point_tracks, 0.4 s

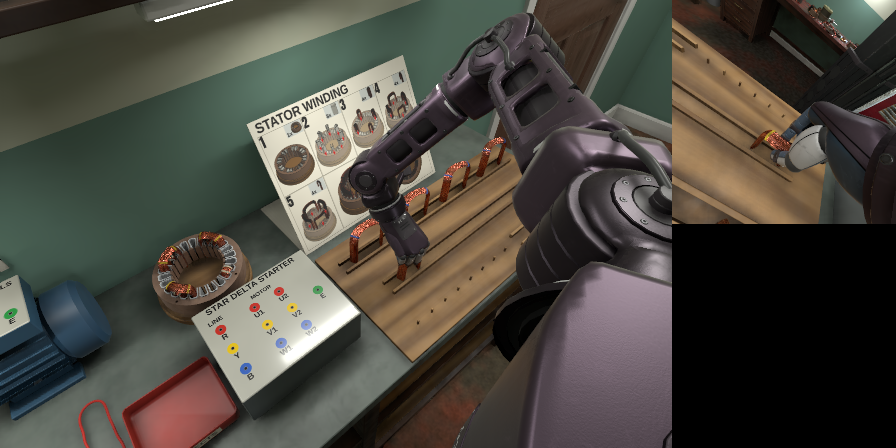R 145 61 755, 9 55 83, 63 62 -48, 0, tips 13 29 104, 14 45 105, 5 37 58, -8 34 51, -18 34 46. Base. Camera 674, -4 -67 -74
0: (413.9, 220.2, 0.655)
1: (405.6, 250.7, 0.760)
2: (412.9, 257.4, 0.750)
3: (0.013, 0.029, 0.104)
4: (0.014, 0.045, 0.105)
5: (0.005, 0.037, 0.058)
6: (-0.008, 0.034, 0.051)
7: (-0.018, 0.034, 0.046)
base: (0.000, 0.000, 0.000)

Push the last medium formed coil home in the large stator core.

0: (414.1, 218.5, 0.652)
1: (405.7, 249.4, 0.756)
2: (413.1, 256.1, 0.747)
3: (0.013, 0.031, 0.103)
4: (0.014, 0.042, 0.104)
